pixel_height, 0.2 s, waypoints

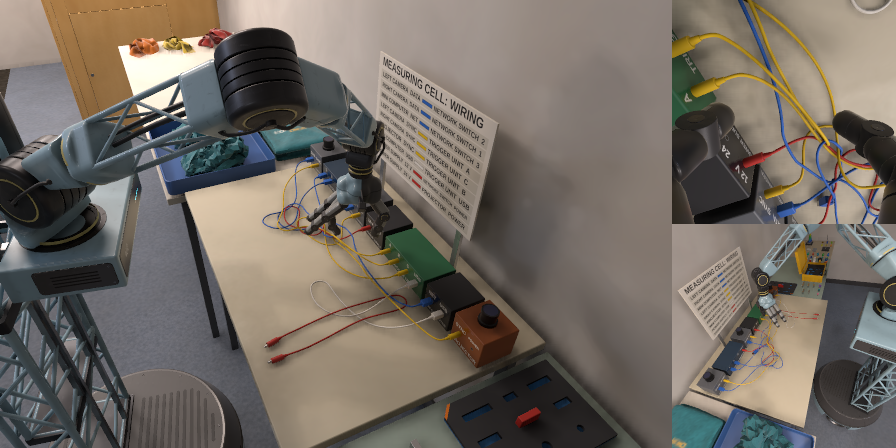R 61 793 987, -3 100 -1, -100 -2 2, 79, tips 0 -52 176, 30 125 157, 0 50 178, -30 122 159. Base. Camera 909, 1 62 79, 100 -1 0

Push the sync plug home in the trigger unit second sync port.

R343215123502486497501t500499500i500500500m500500500r500503497 B500500500
